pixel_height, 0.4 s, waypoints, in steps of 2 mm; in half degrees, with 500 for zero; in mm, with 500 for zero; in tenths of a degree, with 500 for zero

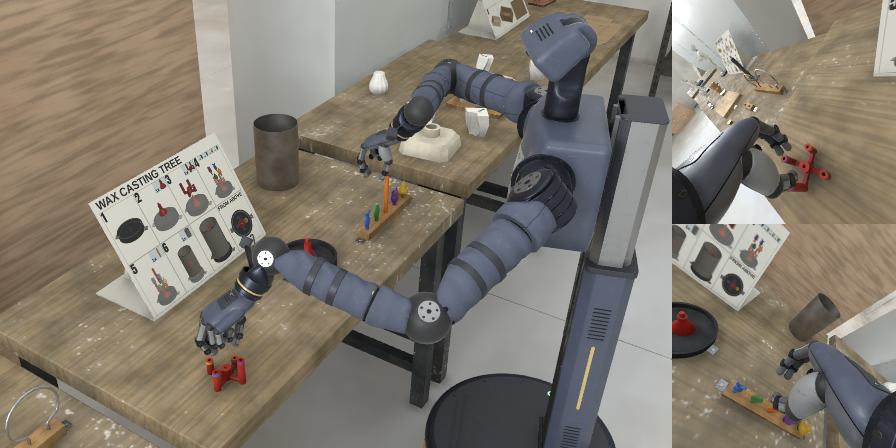R 105 918 1688, -1 100 0, -85 0 53, 26, tips 15 27 123, 23 67 125, 6 69 125, -10 40 65, -21 39 59. L -220 994 1118, 0 100 0, 92 0 40, 29, tips 15 -24 124, 24 -68 125, 6 -68 124, -10 -41 66, -22 -39 60. Base. Camera 1887, 0 54 84, 100 0 0

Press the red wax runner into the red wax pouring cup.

R377171484500500499504t500498500i500501501m500501501r500499500l500499501 L223347441500500500501t500500501i500499501m500499501r500500500l500500498 B500500500
